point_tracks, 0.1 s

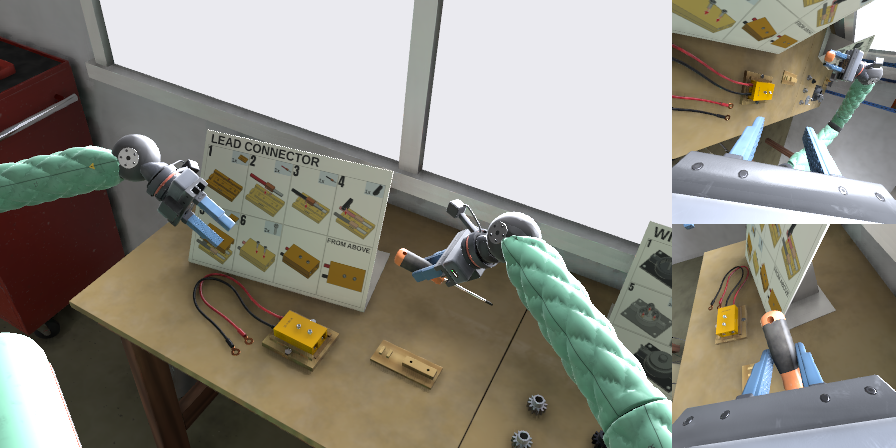R 169 86 1193, -61 30 74, 52 -55 65, 32. L -216 15 1175, 75 66 6, 48 -48 -73, 54. Base. Camera 1858, 1 -76 -65
0: (471.9, 251.4, 1.105)
1: (417.7, 276.2, 1.176)
2: (429.3, 260.0, 1.210)
10: (171.1, 188.4, 1.168)
11: (227.0, 221.2, 1.148)
12: (213.3, 239.9, 1.202)
base: (0.000, 0.000, 0.000)

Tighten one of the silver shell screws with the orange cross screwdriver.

0: (446.8, 256.8, 1.085)
1: (393.5, 273.5, 1.163)
2: (398.3, 266.9, 1.176)
10: (179.6, 189.5, 1.157)
11: (236.1, 222.6, 1.137)
12: (221.9, 241.3, 1.192)
